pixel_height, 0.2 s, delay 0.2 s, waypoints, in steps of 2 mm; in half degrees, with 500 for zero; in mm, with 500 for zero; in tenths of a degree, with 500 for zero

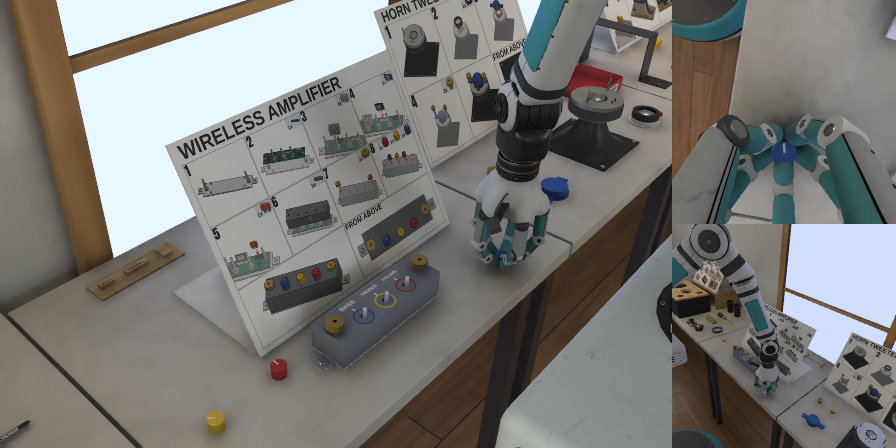R 255 685 877, 0 100 0, -15 0 99, 16, tips 0 -15 146, 15 -5 145, 9 13 146, -10 13 146, -14 -4 146. Base. Camera 1505, 0 58 81, 100 0 0

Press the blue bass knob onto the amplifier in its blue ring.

R502249415500500500486t500522485i471510477m481474475r519475476l530509476 B500500500
